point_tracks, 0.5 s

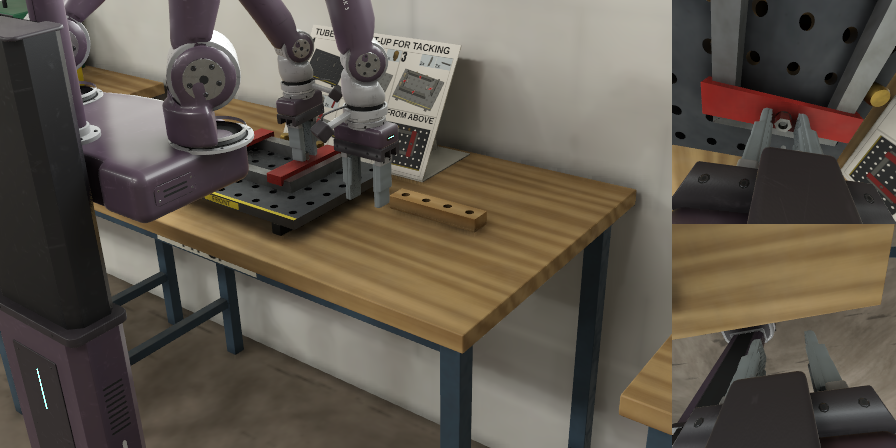R 51 -49 1397, 4 90 44, 77 25 -59, 48. L -65 -150 1787, 8 90 43, 59 -39 71, 28. Base. Camera 1603, -5 -90 -44
0: (364.6, 122.9, 1.345)
1: (350.3, 188.3, 1.417)
2: (383.3, 198.0, 1.377)
10: (298.1, 95.0, 1.735)
11: (310.8, 147.0, 1.804)
12: (296.6, 154.6, 1.770)
base: (0.000, 0.000, 0.000)

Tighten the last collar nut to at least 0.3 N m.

0: (364.6, 122.8, 1.345)
1: (350.3, 188.3, 1.417)
2: (383.3, 197.9, 1.377)
10: (298.5, 95.4, 1.735)
11: (305.8, 149.3, 1.796)
12: (302.3, 152.8, 1.779)
